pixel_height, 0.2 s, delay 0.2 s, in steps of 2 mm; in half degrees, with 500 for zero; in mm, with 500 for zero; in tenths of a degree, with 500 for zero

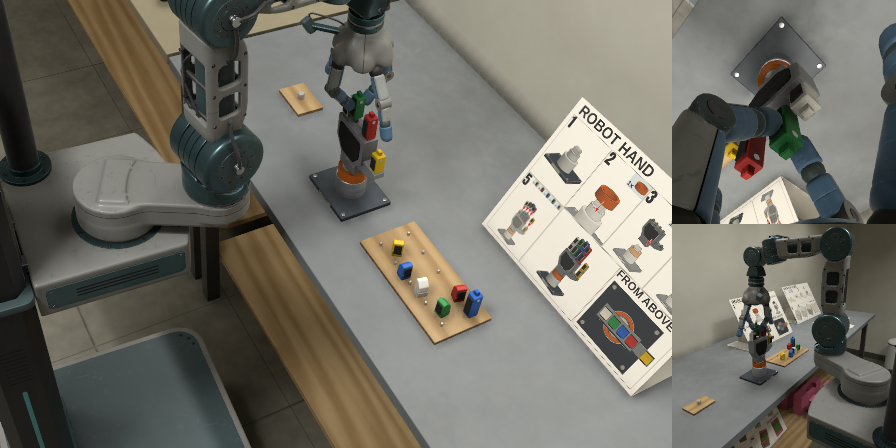R 125 973 1200, 3 100 1, 87 -3 49, 14, tips 0 -16 156, 98 0 156, 0 17 157, -98 0 156. Base. Camera 2044, 6 73 68, 100 -9 0

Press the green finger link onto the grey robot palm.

R357102532500500500487t500526483i499500501m500457465r500500500 B500500500
